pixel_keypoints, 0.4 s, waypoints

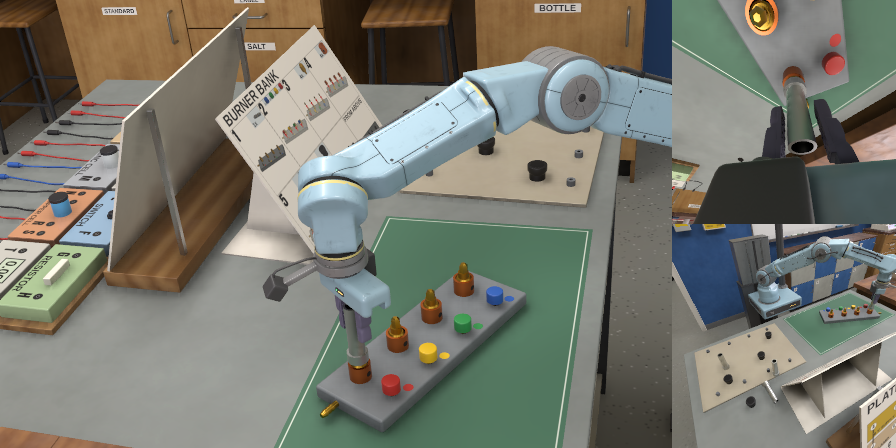R 17 127 1229, 11 85 52, 55 38 -74, 31. Base. Camera 860, -11 -85 -52

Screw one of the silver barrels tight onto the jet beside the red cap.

R498533497492639492525651503
